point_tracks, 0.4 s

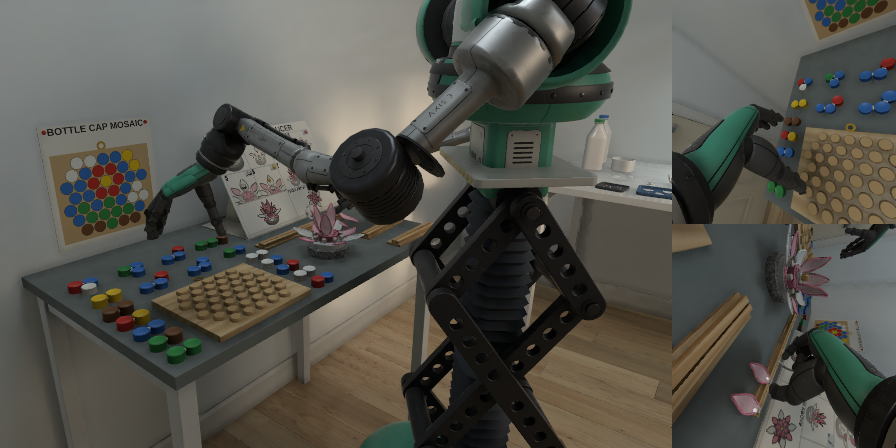R 23 -44 1423, -55 55 63, -60 26 -75, 28, tips 15 17 125, 15 77 125, 6 43 74, -9 40 65, -21 39 60. L -272 11 921, 0 95 32, 100 0 0, 96, tips 15 12 123, 21 -106 124, 4 -106 125, -13 -107 122, -28 -104 102. Base. Camera 476, 1 -95 -32
0: (368.1, 182.1, 1.348)
1: (348.1, 205.5, 1.441)
2: (338.2, 209.5, 1.405)
3: (0.015, 0.017, 0.125)
4: (0.015, 0.077, 0.125)
5: (0.006, 0.043, 0.074)
6: (-0.009, 0.040, 0.065)
7: (-0.021, 0.039, 0.060)
10: (181.5, 165.2, 0.882)
11: (219.3, 229.2, 0.921)
12: (156.4, 229.1, 0.921)
13: (0.015, 0.012, 0.123)
14: (0.021, -0.106, 0.124)
15: (0.004, -0.106, 0.125)
16: (-0.013, -0.107, 0.122)
17: (-0.028, -0.104, 0.102)
base: (0.000, 0.000, 0.000)

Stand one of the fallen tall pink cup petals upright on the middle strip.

0: (368.1, 182.2, 1.348)
1: (347.3, 205.9, 1.438)
2: (339.1, 209.2, 1.408)
3: (0.015, 0.021, 0.124)
4: (0.015, 0.072, 0.125)
6: (-0.010, 0.040, 0.065)
10: (181.7, 165.1, 0.882)
11: (219.3, 229.2, 0.921)
12: (156.4, 229.0, 0.921)
